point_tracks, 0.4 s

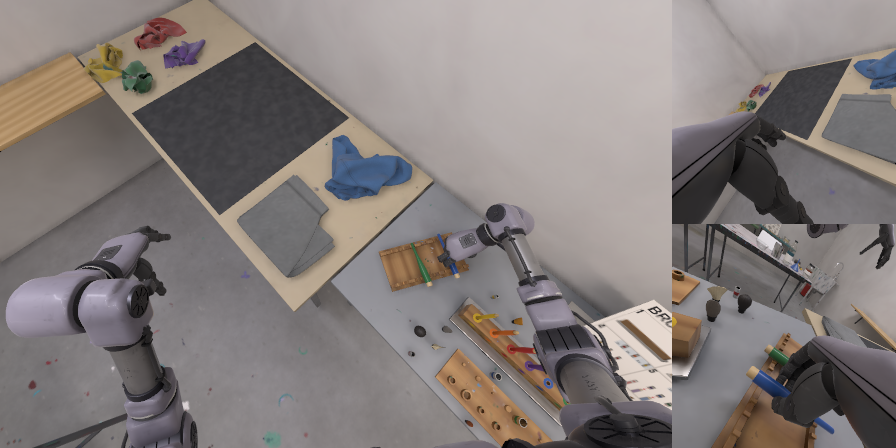R 365 116 864, 2 42 91, -96 26 -10, 13, tips 15 34 124, 22 63 125, 5 62 125, -12 41 57, -28 40 51. L -368 82 575, 0 38 93, 23 90 -37, 96, tips 15 12 123, 26 -105 124, 5 -106 125, -16 -106 122, -40 -102 103. Base. Head -14 68. Camera 1685, 0 -38 -93
0: (466.5, 246.7, 0.755)
1: (455.3, 258.3, 0.866)
2: (445.8, 261.1, 0.862)
3: (0.015, 0.034, 0.124)
4: (0.022, 0.063, 0.125)
5: (0.005, 0.062, 0.125)
6: (-0.012, 0.041, 0.057)
7: (-0.028, 0.040, 0.051)
10: (118.0, 244.6, 0.464)
11: (159.9, 289.3, 0.554)
12: (160.0, 236.7, 0.596)
13: (0.015, 0.012, 0.123)
14: (0.026, -0.105, 0.124)
15: (0.005, -0.106, 0.125)
16: (-0.016, -0.106, 0.122)
17: (-0.040, -0.102, 0.103)
base: (0.000, 0.000, 0.000)
head: (-0.236, 1.182)

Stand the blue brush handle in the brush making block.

0: (467.9, 245.7, 0.747)
1: (454.6, 258.1, 0.857)
2: (448.7, 259.8, 0.855)
3: (0.018, 0.054, 0.116)
4: (0.021, 0.051, 0.121)
5: (0.005, 0.052, 0.121)
6: (-0.012, 0.038, 0.058)
7: (-0.027, 0.040, 0.051)
